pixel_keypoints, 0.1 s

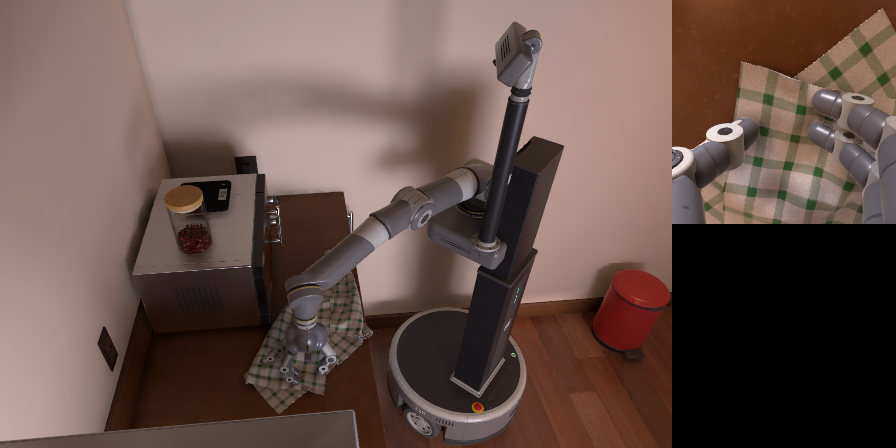R -78 406 1416, 0 86 52, -100 3 -4, 42, tips 0 -34 175, 30 32 178, 0 32 178, -30 122 159. Camera 2166, -1 -77 -64

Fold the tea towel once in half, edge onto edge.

R469668501483715501458716501t500501500i500500500m500500500r500503498
